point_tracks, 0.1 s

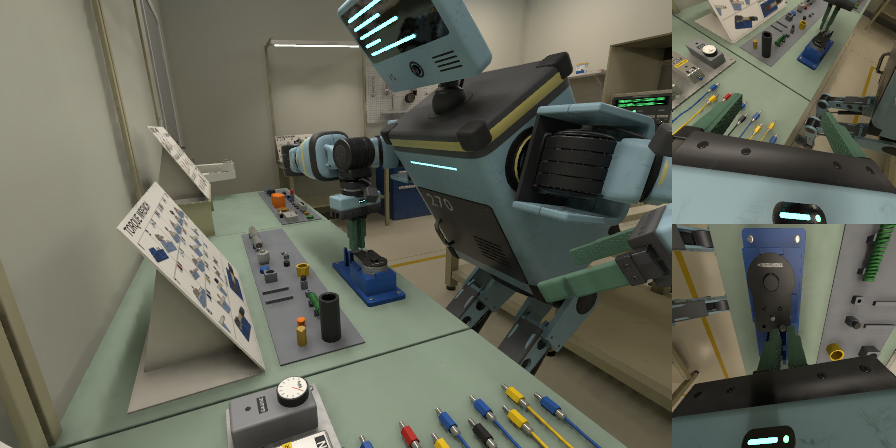R 50 46 802, 5 95 30, -84 20 -51, 10. L 263 52 382, -53 41 74, 72 -23 65, 110. Base. Camera 368, -6 -96 -28
0: (354.2, 192.6, 0.766)
1: (361.3, 241.1, 0.810)
2: (350.9, 244.1, 0.794)
10: (714.9, 225.6, 0.294)
11: (583.9, 252.5, 0.425)
12: (552.0, 290.2, 0.340)
base: (0.000, 0.000, 0.000)

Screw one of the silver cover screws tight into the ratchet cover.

0: (353.6, 192.6, 0.766)
1: (358.6, 240.8, 0.813)
2: (352.0, 244.9, 0.789)
10: (715.3, 225.8, 0.294)
11: (584.1, 252.6, 0.425)
12: (552.2, 290.4, 0.340)
